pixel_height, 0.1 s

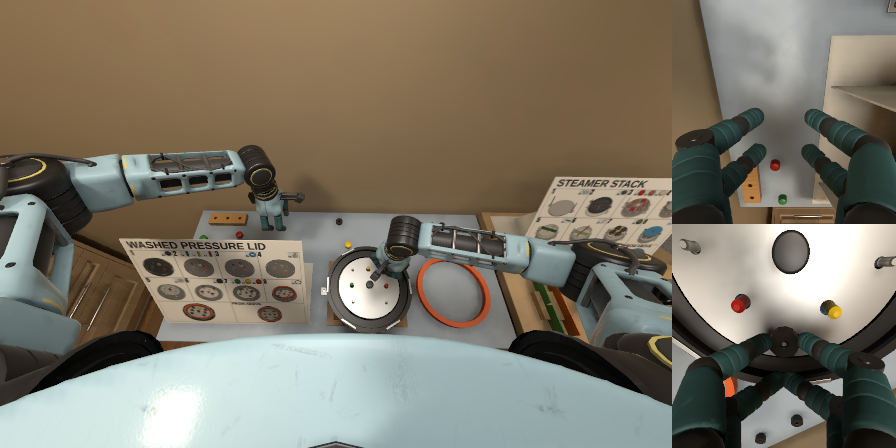R 155 642 223, 5 100 6, -75 0 67, 20, tips 18 -17 130, 19 19 131, -19 5 126, -19 -6 126. L -170 573 339, 0 100 0, -3 0 -100, 34, tips 18 25 131, 19 -25 131, -19 -25 131, -19 25 131. Base. Head 0 60. Camera 729, 0 87 49, 100 0 0

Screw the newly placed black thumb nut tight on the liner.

R388265088501520499485t500511496i500481492m500495498r500505498 L278219156500500500499t500501500i500500500m500500500r500500500 B500500500
